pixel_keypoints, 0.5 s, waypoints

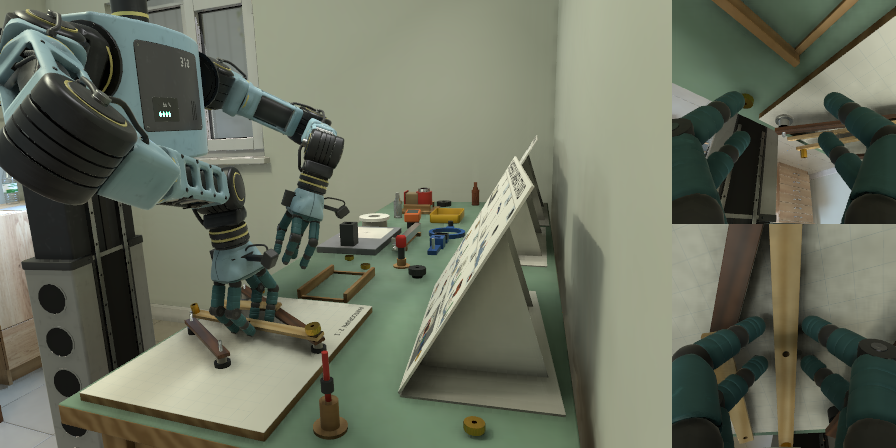R -139 158 794, 19 95 24, -58 31 -75, 27, tips 18 -22 131, 19 21 131, -19 22 131, -19 -22 131. L -91 62 968, -30 95 7, 34 17 -93, 60, tips 19 38 131, 19 -38 131, -19 -37 132, -19 38 131. Base. Camera 326, -5 -98 -20

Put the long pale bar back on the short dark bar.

R397542498423635496406653501t500501500i500498500m500498499r500502499 L472459500459552497449537503t500500500i500500500r500500500 B500500500
